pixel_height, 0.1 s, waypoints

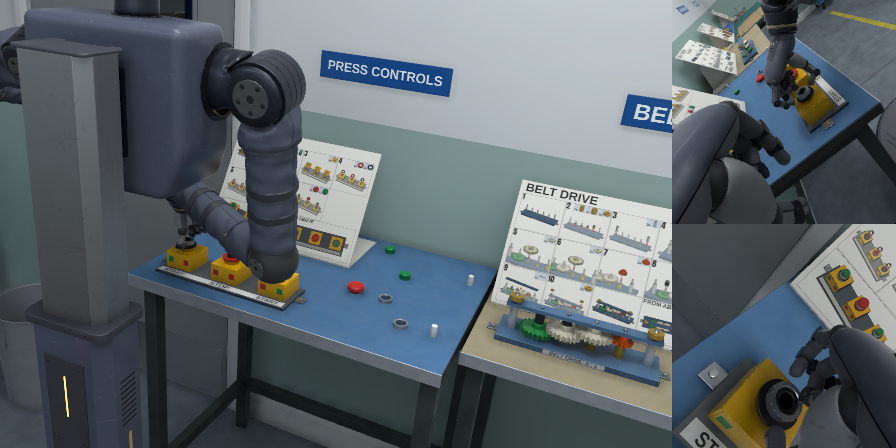R -299 641 1376, 0 100 0, 16 0 99, 30, tips 16 16 107, 16 78 108, 7 43 74, -10 40 64, -22 40 58. L -525 530 1529, 22 97 -13, -83 26 49, 19, tips 15 -23 125, 15 -70 125, 6 -43 74, -10 -41 66, -22 -39 59. Camera 700, 3 38 93, 100 -8 0

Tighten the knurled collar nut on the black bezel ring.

R188243060500474500501t500500500i500500500m500500500r500500502l500500501 L110171171500500500501t500500500i500501500m500500499r500500499l500500499
